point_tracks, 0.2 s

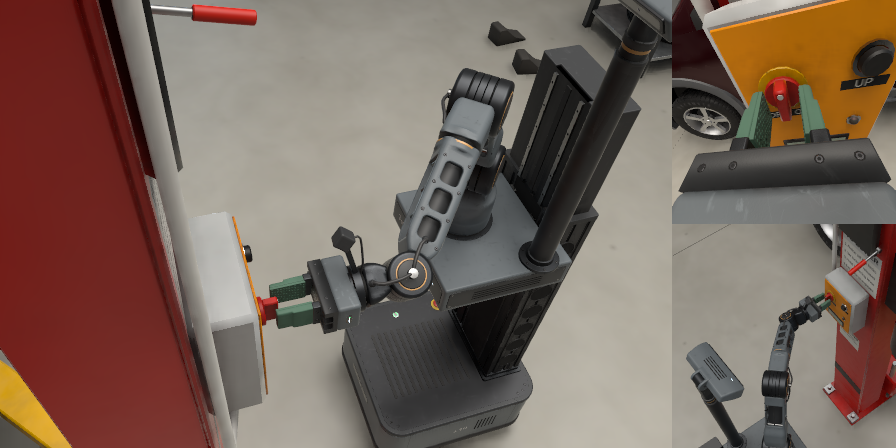R -78 116 896, -96 19 -22, -29 -73 62, 32. Camera 1148, 4 -65 -76
0: (360.2, 286.1, 0.922)
1: (284.7, 319.2, 0.880)
2: (276.2, 289.7, 0.912)

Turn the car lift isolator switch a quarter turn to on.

0: (353.5, 287.8, 0.921)
1: (277.7, 321.2, 0.879)
2: (269.3, 291.5, 0.911)
